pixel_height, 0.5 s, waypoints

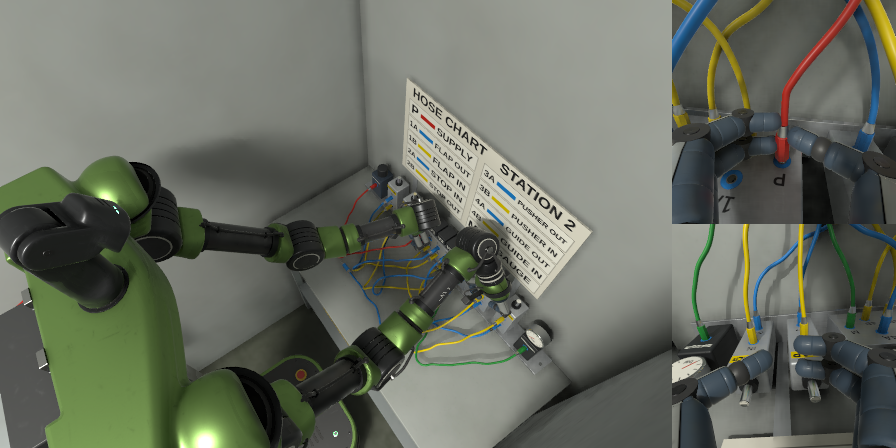R 291 1101 419, 7 100 5, -55 0 84, 18, tips 0 -18 130, 12 16 131, -12 17 131. L 133 1216 673, 12 99 -5, -50 10 86, 5, tips 0 11 128, 12 -10 130, -12 -12 130. Base. Camera 1277, -8 85 52, 100 10 0

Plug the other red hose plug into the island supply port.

R485299175500500500499t500500500i500500500m500500500 L416238062500500500495t500484488i500513492m500513492 B500500500
